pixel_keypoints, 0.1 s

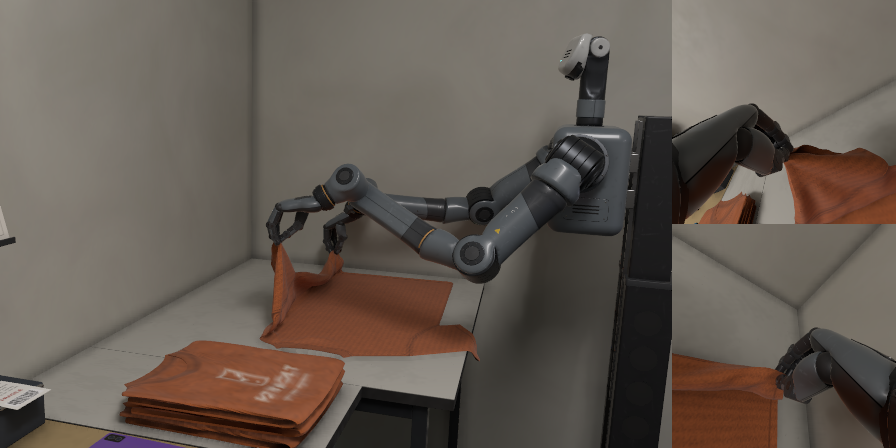R -1 84 2103, 0 98 19, -80 -11 59, 0, tips 17 43 121, 25 58 124, 6 61 125, -13 53 121. L -133 37 1618, -36 91 19, 93 36 1, 0, tips 16 -49 119, 24 -55 124, 6 -55 124, -13 -51 121. Base. Camera 550, 3 -98 -18

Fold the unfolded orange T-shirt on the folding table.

R499483500501539500496537500t503521490i499483493m500489495r500500500 L462453500t505484491i499515494m500507496r500500500 B500500500
